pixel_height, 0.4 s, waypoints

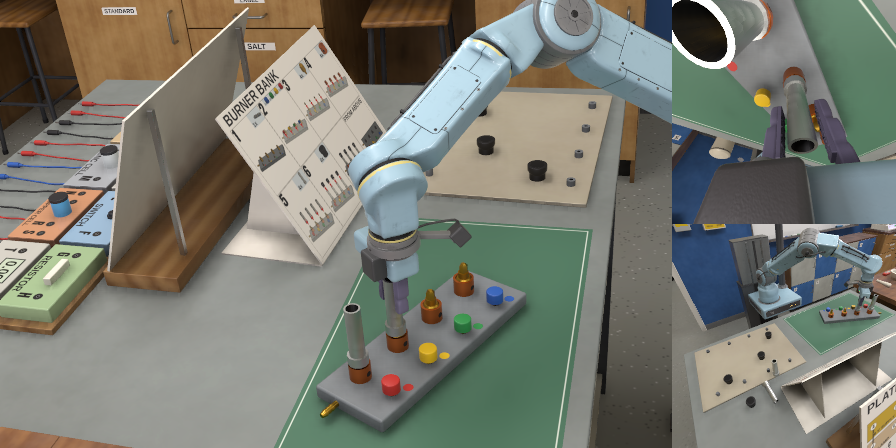R 3 751 1017, 0 100 0, -47 0 88, 31. Base. Camera 860, -6 52 85, 99 11 0

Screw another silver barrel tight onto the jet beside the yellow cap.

R401299110500448500500
